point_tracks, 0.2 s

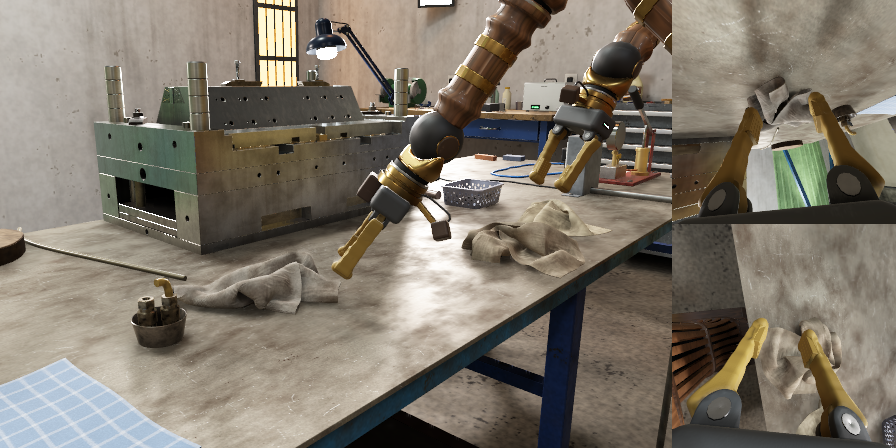R 356 -76 936, -48 88 7, -42 -30 85, 40. L 18 49 817, -56 78 26, -12 23 -97, 60. Camera 315, 0 -97 -24
0: (587.6, 112.2, 0.927)
1: (564.7, 181.2, 0.910)
2: (537.3, 172.7, 0.962)
10: (396.4, 190.4, 0.786)
11: (344.4, 265.4, 0.779)
12: (349.7, 249.2, 0.856)

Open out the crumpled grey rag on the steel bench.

0: (587.5, 112.2, 0.927)
1: (564.6, 181.3, 0.910)
2: (537.2, 172.8, 0.962)
10: (382.7, 213.4, 0.795)
11: (331.1, 287.6, 0.788)
12: (337.6, 269.6, 0.865)
